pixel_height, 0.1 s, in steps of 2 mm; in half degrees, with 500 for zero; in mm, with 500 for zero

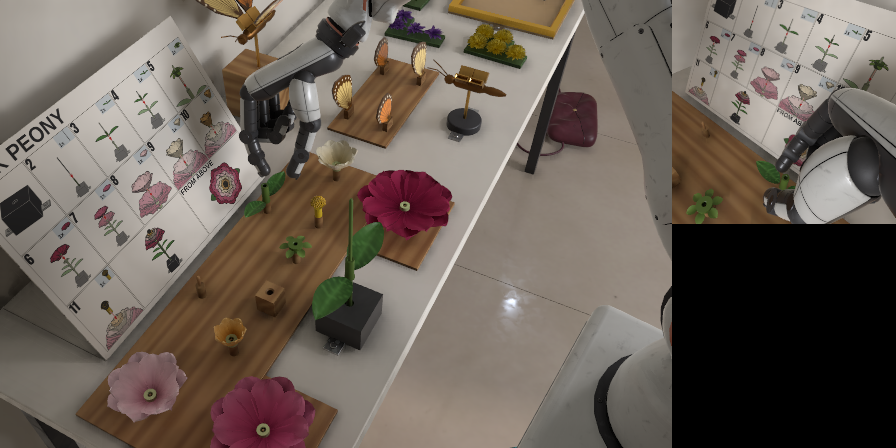R -90 685 759, -3 90 -43, -99 4 15, 10, tips 21 44 177, 22 89 178, 9 62 105, -14 57 93, -30 55 84. Camera 1540, 0 73 68, 100 0 0

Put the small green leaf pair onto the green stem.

R270163418503514505501t500500500i500500500m500500500r500500500l500500500
